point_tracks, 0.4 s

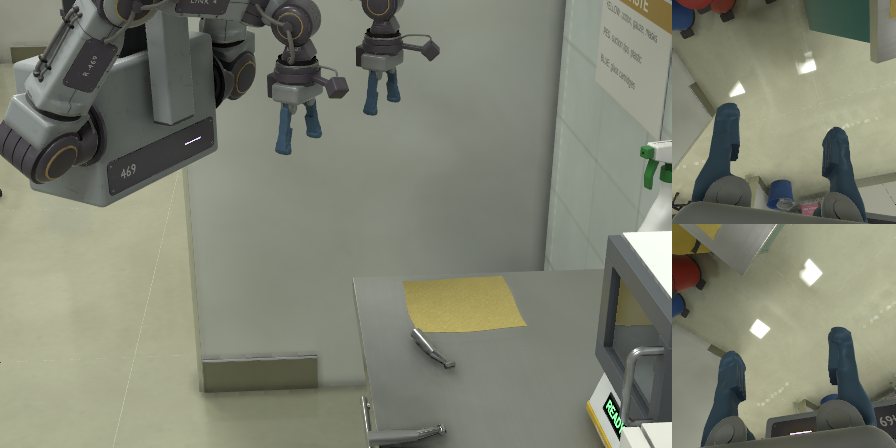R -56 -130 1529, 1 91 41, -50 36 -79, 72. L 81 -214 1770, 1 91 41, -50 36 -79, 72. Base. Camera 773, -1 -91 -41
0: (296.1, 59.6, 1.480)
1: (313.9, 128.7, 1.565)
2: (281.4, 146.3, 1.493)
10: (381.8, 32.9, 1.721)
11: (368.7, 107.8, 1.734)
12: (393.3, 94.0, 1.806)
base: (0.000, 0.000, 0.000)

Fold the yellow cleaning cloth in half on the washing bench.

0: (296.3, 59.5, 1.480)
1: (314.2, 128.5, 1.565)
2: (281.8, 146.2, 1.493)
10: (382.3, 32.8, 1.721)
11: (369.1, 107.6, 1.734)
12: (393.7, 93.8, 1.806)
base: (0.052, -0.081, 0.241)
